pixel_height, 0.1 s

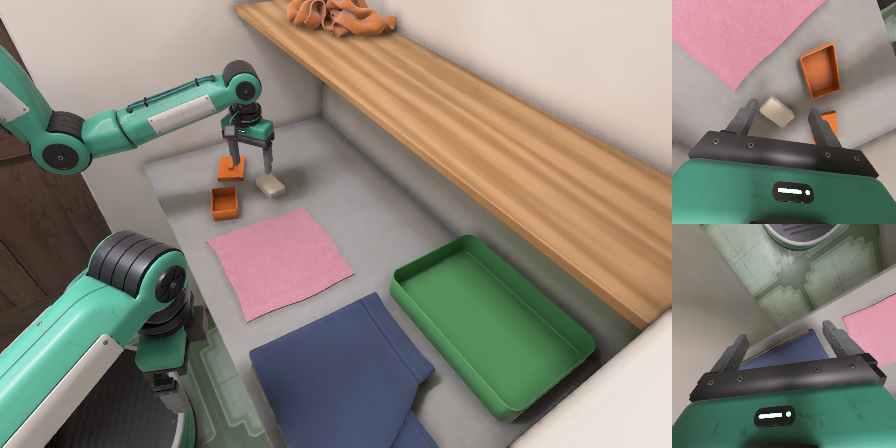R -189 539 254, 0 100 0, -17 0 99, 110. L -179 581 783, 0 100 0, -94 0 33, 76. Base. Camera 716, 3 70 71, 100 -5 0

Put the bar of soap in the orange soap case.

R184361177500500500500 L255162123501469500500 B500500500
